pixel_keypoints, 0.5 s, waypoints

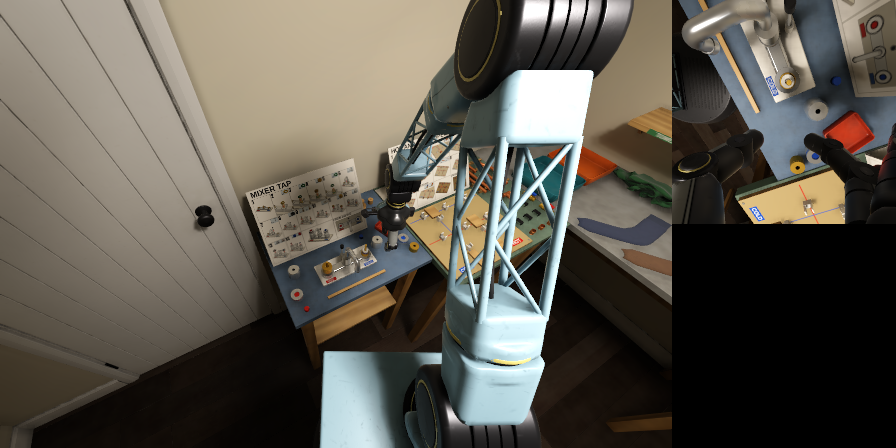R 179 48 956, -1 63 78, -3 -78 63, 49, tips 0 -37 176, 30 124 158, 0 35 178, -30 120 161. Base. Camera 907, 0 -64 -77

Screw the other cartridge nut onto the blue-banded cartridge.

R587493591581532588578510582t500500500i500502499m500500500r500504496 B500500500
